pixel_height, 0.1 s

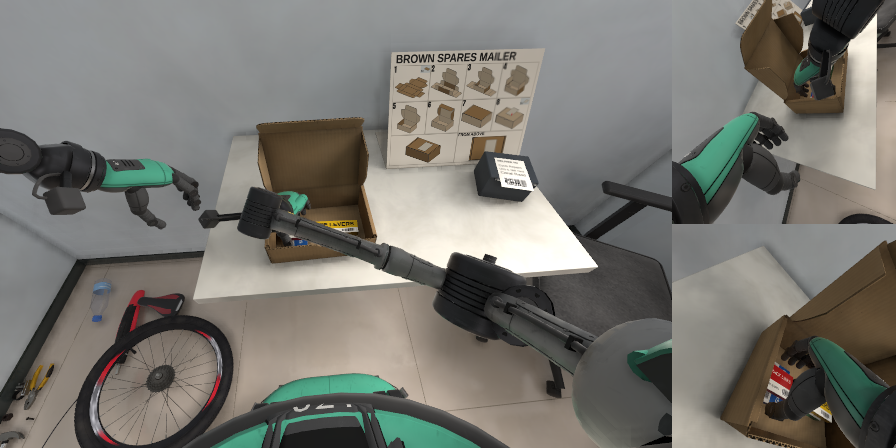R -102 493 353, 14 99 3, -2 -3 100, 70, tips 15 4 125, 21 89 126, 4 89 126, -12 90 121, -27 94 107. L -301 384 309, 0 100 0, -68 0 -73, 50, tips 15 -15 124, 21 -79 125, 4 -79 125, -13 -80 122, -27 -82 109. Base. Head -5 48. Camera 534, 1 80 59, 100 -1 0

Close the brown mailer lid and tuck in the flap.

R291217087501500501499t500500500i500500500m500500500r500500500l499500500 L176212150500500500501t500500500i500500500m500500500r500500500l500500500
